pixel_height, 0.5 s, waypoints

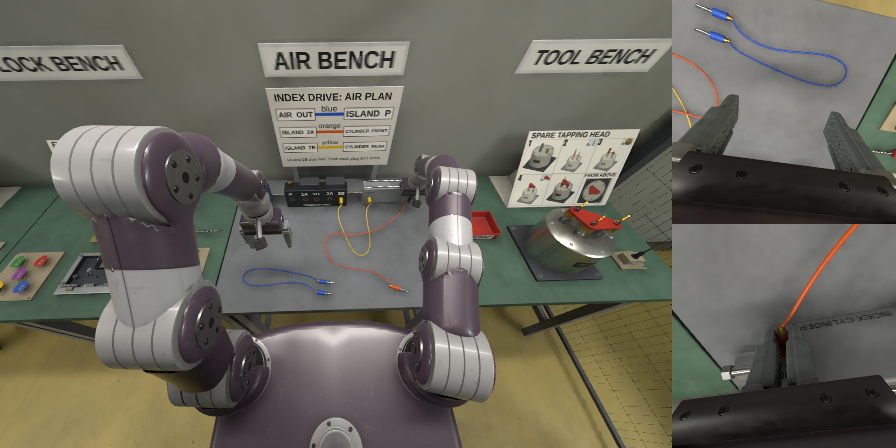R 286 725 648, -1 97 24, -100 0 -3, 12. L -185 583 359, 0 100 0, -100 0 -3, 94. Base. Camera 784, 0 81 59, 100 0 0

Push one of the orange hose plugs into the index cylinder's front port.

R406197058502500500488 L270241201500500500500 B500500500
